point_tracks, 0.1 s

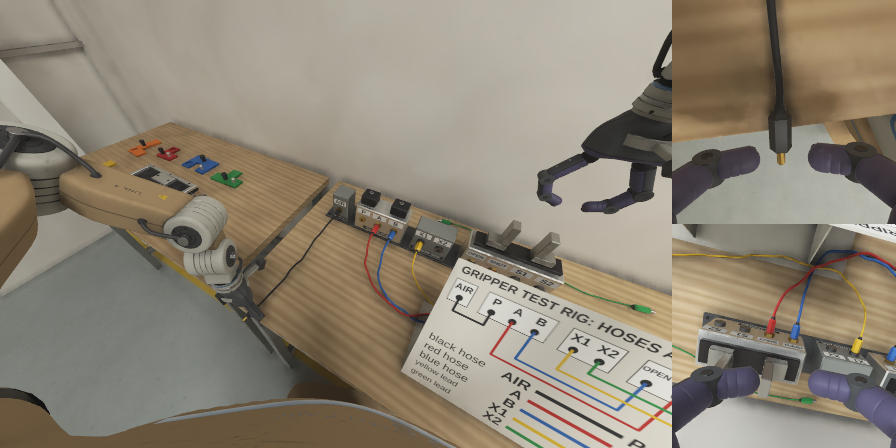R 381 -26 368, 0 69 73, -94 -24 23, 29, tips 0 -23 130, 0 23 131. L -224 220 575, 0 68 73, 81 43 -40, 29, tips 0 23 130, 0 -23 130. Base. Camera 1454, 0 -68 -73
0: (638.5, 136.4, 0.281)
1: (584.5, 210.4, 0.363)
2: (549.3, 203.7, 0.374)
3: (0.000, -0.023, 0.130)
4: (0.000, 0.023, 0.131)
10: (232.2, 286.4, 0.487)
11: (254.0, 314.4, 0.565)
12: (241.6, 303.3, 0.584)
13: (0.000, 0.023, 0.130)
14: (0.000, -0.023, 0.130)
base: (0.000, 0.000, 0.000)

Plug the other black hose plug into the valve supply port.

0: (638.0, 136.5, 0.281)
1: (584.3, 210.4, 0.363)
2: (548.9, 203.7, 0.374)
10: (232.8, 286.8, 0.490)
11: (254.4, 314.6, 0.568)
12: (242.2, 303.5, 0.588)
13: (0.000, 0.023, 0.129)
14: (0.000, -0.022, 0.130)
